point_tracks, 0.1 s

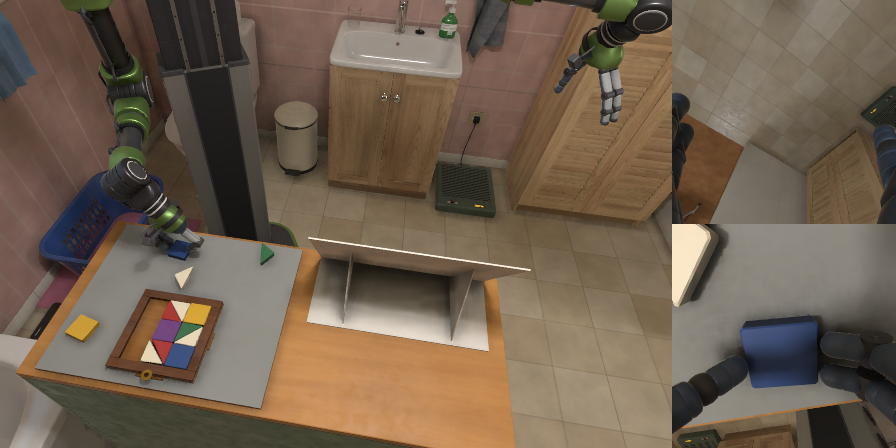R -405 65 1089, -4 65 76, -96 -23 15, 46, tips 0 -32 129, 12 31 131, -12 31 131. L 553 -274 939, 10 69 71, -36 -64 68, 126, tips 0 75 145, 12 -74 147, -12 -74 147. Base. Camera 897, 3 -66 -75
0: (166.2, 217.6, 0.998)
1: (190.3, 251.3, 1.084)
2: (167.1, 245.3, 1.094)
3: (0.000, -0.032, 0.129)
4: (0.012, 0.031, 0.131)
5: (-0.012, 0.031, 0.131)
10: (601.3, 46.8, 0.854)
11: (558.9, 86.4, 0.989)
12: (608.6, 115.5, 0.890)
13: (0.000, 0.075, 0.145)
14: (0.012, -0.074, 0.147)
15: (-0.012, -0.074, 0.147)
base: (0.000, 0.000, 0.000)

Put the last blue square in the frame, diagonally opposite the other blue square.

0: (166.1, 217.6, 0.998)
1: (189.3, 251.1, 1.084)
2: (168.0, 245.5, 1.093)
3: (0.000, -0.027, 0.130)
4: (0.012, 0.026, 0.131)
5: (-0.012, 0.026, 0.131)
10: (601.2, 46.9, 0.854)
11: (558.9, 86.4, 0.989)
12: (608.5, 115.6, 0.890)
